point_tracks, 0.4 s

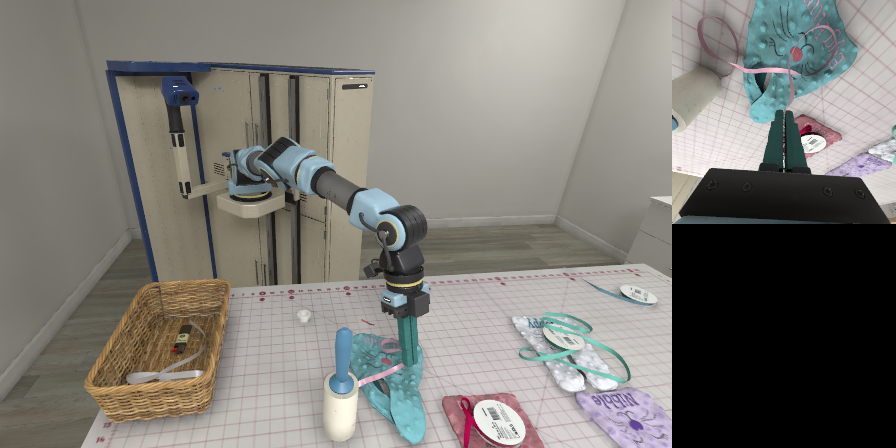R 135 244 637, 11 97 20, 84 -20 50, 2. Camera 1482, 3 -91 -42
0: (404.4, 295.4, 0.613)
1: (404.5, 359.0, 0.632)
2: (413.2, 354.4, 0.643)

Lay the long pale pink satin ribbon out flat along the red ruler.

0: (404.6, 291.3, 0.611)
1: (404.5, 355.4, 0.629)
2: (413.9, 350.5, 0.641)
